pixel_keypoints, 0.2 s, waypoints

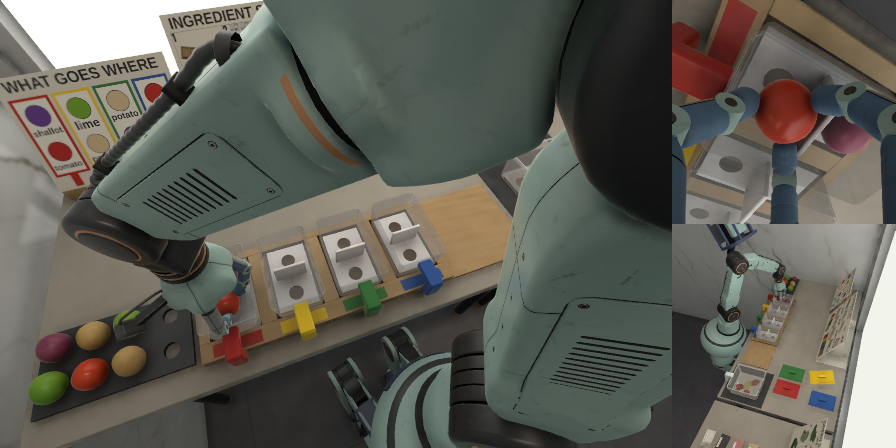R -176 123 472, 0 54 84, -33 -79 51, 37, tips 0 -26 147, 24 14 146, -22 13 146. Base. Head -29 57. Camera 528, 0 -54 -84

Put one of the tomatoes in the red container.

R358570502391644499386588505t500496500i503502500m497501500
